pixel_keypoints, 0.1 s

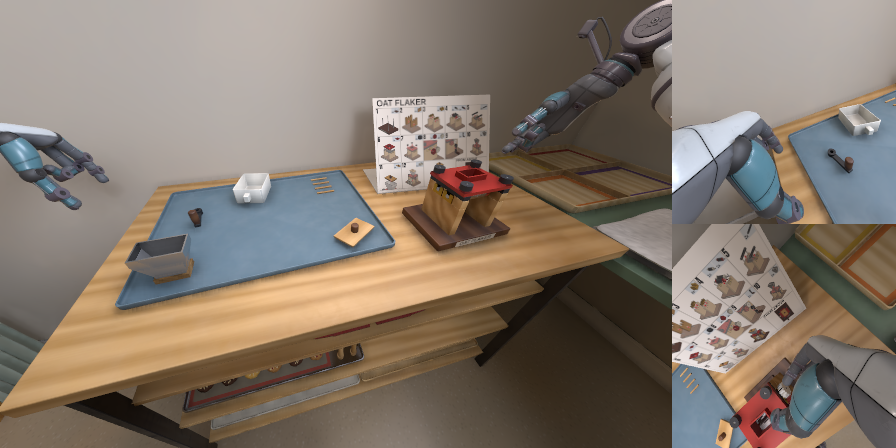R 436 -207 546, -84 54 9, 31 35 88, 26, tips 21 26 153, 22 90 155, 9 54 93. L -536 -79 479, 30 68 67, 23 63 -74, 56, tips 22 -6 154, 22 -110 155, 8 -54 93. Camera 397, 0 -78 -62

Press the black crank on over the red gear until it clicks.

R716309454672350468665370483t501501500i500500500m500500500 L195376531257460537272437520t500493500i500504500m500501500
